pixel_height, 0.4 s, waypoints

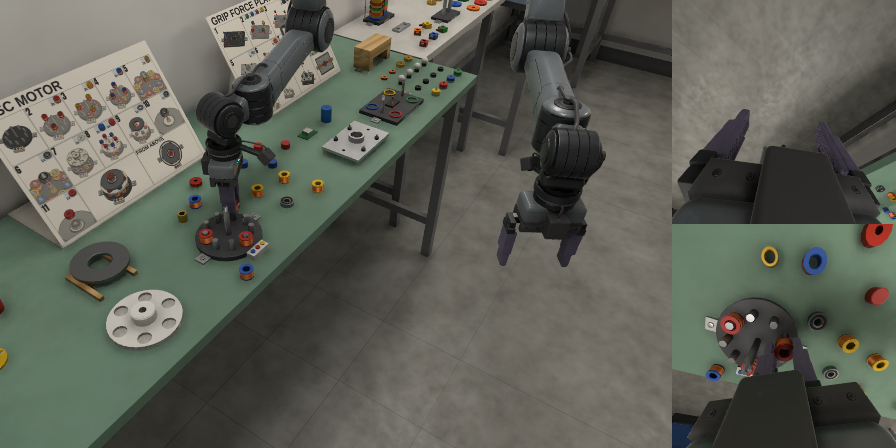R -202 728 909, 0 100 0, 5 0 100, 25. L 354 643 674, 0 100 0, -100 0 0, 94. Base. Camera 788, 2 65 76, 100 -3 0

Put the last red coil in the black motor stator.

R230203054500500500494 B500500500
